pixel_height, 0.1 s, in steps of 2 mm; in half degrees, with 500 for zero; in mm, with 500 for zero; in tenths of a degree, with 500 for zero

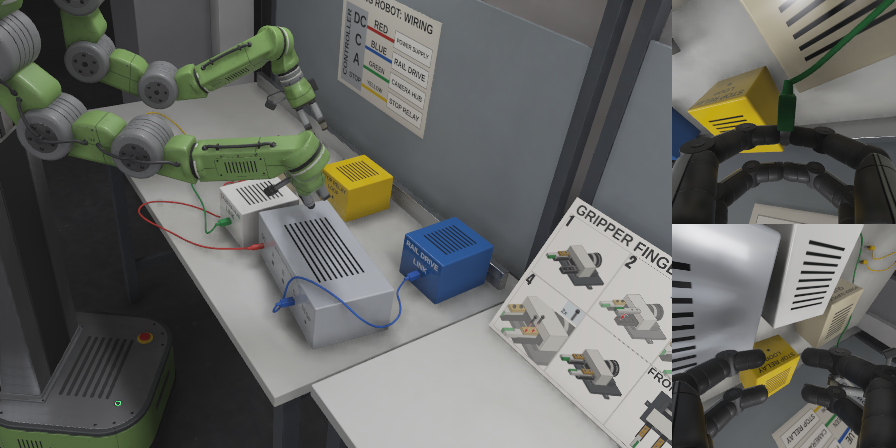R -22 751 1224, -2 68 74, -60 -60 53, 29, tips 18 -23 131, 18 23 131, -18 23 131, -18 -23 131. L 8 763 1496, 47 88 -8, -17 18 97, 1, tips 18 9 129, 18 -8 129, -18 -6 129, -18 6 129. Base. Camera 1726, 4 57 82, 100 -7 0

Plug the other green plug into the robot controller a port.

R302182485500500500501t500500500i500500500m500500500r500500500 L322139486490506492499t500486491i500522484m500520484r500480484 B500500500
